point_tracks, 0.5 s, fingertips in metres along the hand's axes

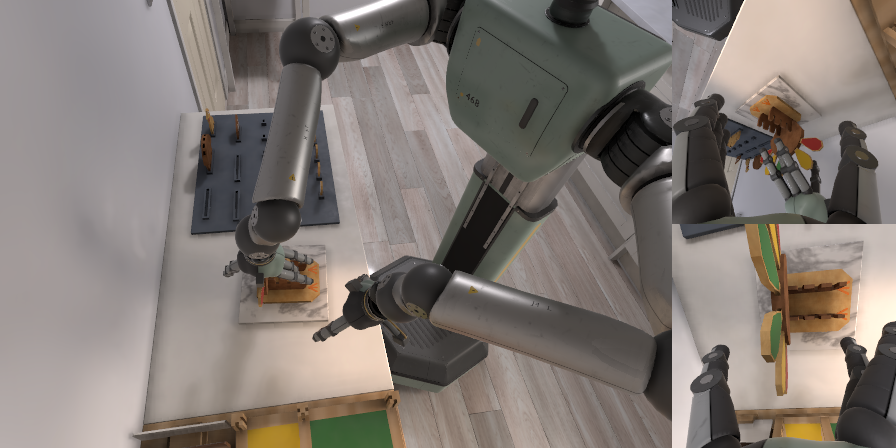R -162 107 895, -14 37 92, 99 2 14, 126, tips 0 -76 145, 23 103 129, 0 74 146, -23 103 129. L 19 176 824, -34 28 90, -69 57 -44, 126, tips 0 76 145, 23 -74 147, 0 -74 147, -23 -74 147. Base. Camera 954, 4 -58 -81
0: (259.8, 255.0, 0.785)
1: (227.7, 271.2, 0.885)
2: (294.8, 271.3, 0.905)
3 thumb: (0.000, -0.076, 0.145)
4 index: (0.023, 0.103, 0.129)
5 middle: (0.000, 0.074, 0.146)
6 ring: (-0.023, 0.103, 0.129)
10: (369.1, 303.7, 0.716)
11: (319.0, 334.5, 0.791)
12: (367.9, 286.6, 0.856)
13 thumb: (0.000, 0.076, 0.145)
14 index: (0.023, -0.074, 0.147)
15 middle: (0.000, -0.074, 0.147)
16 ring: (-0.023, -0.074, 0.147)
base: (0.000, 0.000, 0.000)

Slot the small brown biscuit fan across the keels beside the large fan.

0: (258.6, 249.0, 0.767)
1: (226.0, 266.3, 0.866)
2: (294.5, 266.4, 0.887)
3 thumb: (0.000, -0.075, 0.145)
5 middle: (0.000, 0.074, 0.147)
10: (369.0, 303.6, 0.716)
11: (318.9, 334.6, 0.791)
12: (367.9, 286.7, 0.856)
